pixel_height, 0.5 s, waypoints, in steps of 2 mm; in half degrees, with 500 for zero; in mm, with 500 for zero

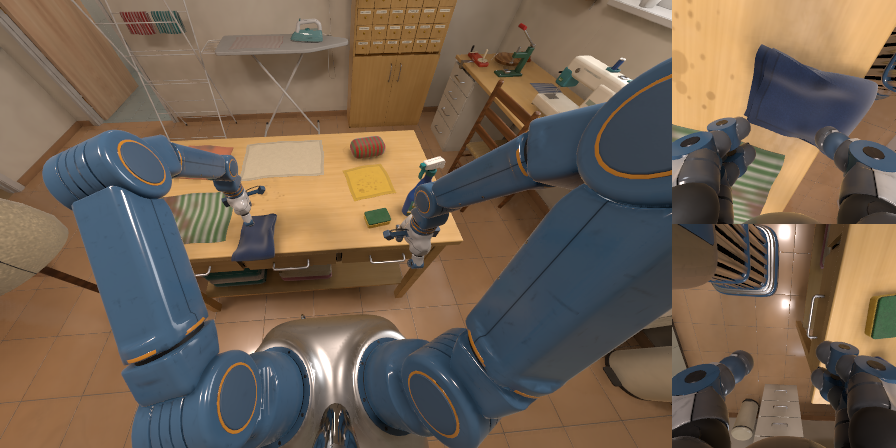R 204 561 293, 0 100 0, -8 0 100, 56, tips 0 -40 116, 15 39 118, -15 39 118. L -315 635 472, -1 100 4, 45 4 -89, 58, tips 0 41 116, 16 -40 118, -15 -40 118. Camera 1613, 0 83 56, 100 0 0

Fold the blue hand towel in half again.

R408248526500500500499t500501500i500500500m500500500 L248217484499460499484t500490499i500509499m500509499
